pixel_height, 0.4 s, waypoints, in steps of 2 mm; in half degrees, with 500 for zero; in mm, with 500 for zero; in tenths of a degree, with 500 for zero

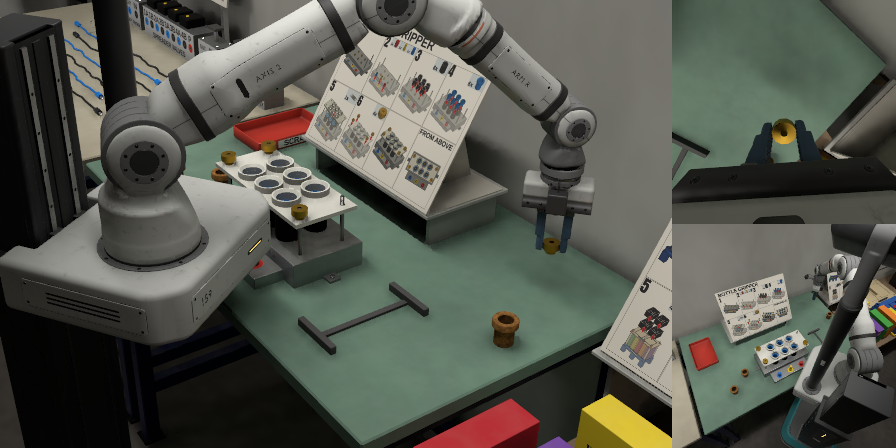R 368 794 1322, 1 100 0, 96 -1 -27, 28. Base. Camera 1731, 0 50 87, 100 -1 0

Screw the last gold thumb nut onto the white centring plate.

R495218482500430500472 B500500500
